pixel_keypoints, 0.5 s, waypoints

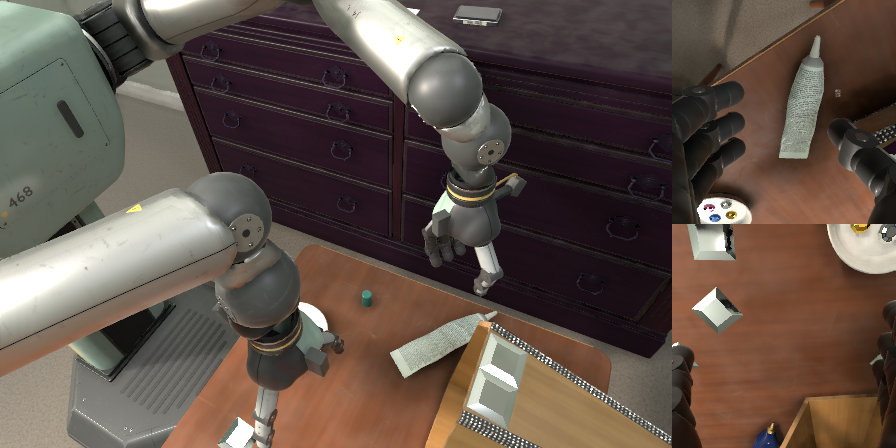R -52 210 592, 8 66 75, 47 -68 56, 126, tips 0 -75 145, 23 74 147, 0 74 147, -23 74 147. L 191 65 687, 13 72 69, 44 58 -69, 59, tips 0 41 145, 23 -36 147, 0 -36 147, -23 -36 147. Camera 698, -8 -66 -75

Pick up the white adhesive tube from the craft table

R443675500 L636482500645594502613547497t500496500i500500500m500500500r500500500
